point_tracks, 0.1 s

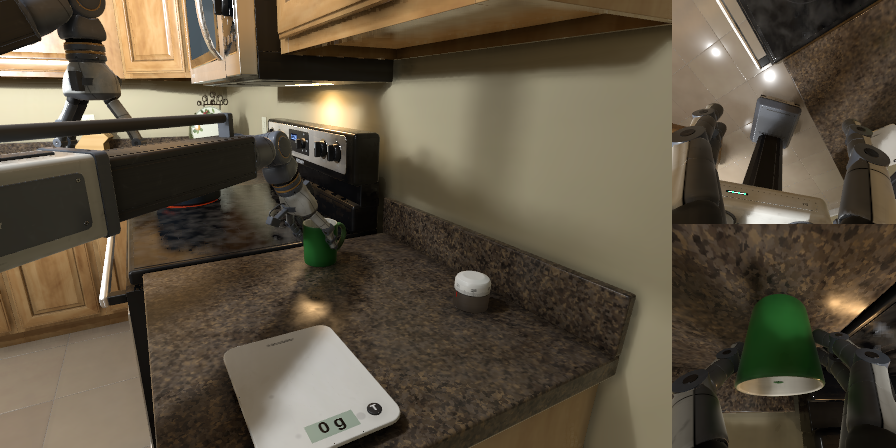R -44 32 909, 34 71 61, -73 -22 65, 71, tips 0 -50 146, 12 38 147, -12 39 147. L -421 -133 717, 0 95 31, 100 3 -9, 126, tips 0 75 145, 12 -74 147, -12 -74 147. Camera 371, 0 -95 -31
0: (294.9, 197.5, 0.836)
1: (330.1, 241.8, 0.880)
2: (302.5, 232.2, 0.939)
3: (0.000, -0.050, 0.146)
4: (0.012, 0.038, 0.147)
5: (-0.012, 0.039, 0.147)
10: (89.6, 78.7, 0.680)
11: (140.5, 149.9, 0.710)
12: (64.5, 148.7, 0.724)
13: (0.000, 0.075, 0.145)
14: (0.012, -0.074, 0.147)
15: (-0.012, -0.074, 0.147)

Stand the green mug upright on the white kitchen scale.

0: (295.0, 197.5, 0.835)
1: (327.5, 240.9, 0.885)
2: (305.0, 233.1, 0.933)
3: (0.000, -0.023, 0.142)
4: (0.012, 0.021, 0.143)
5: (-0.012, 0.021, 0.143)
10: (89.8, 78.8, 0.680)
11: (140.7, 150.0, 0.710)
12: (64.6, 148.7, 0.724)
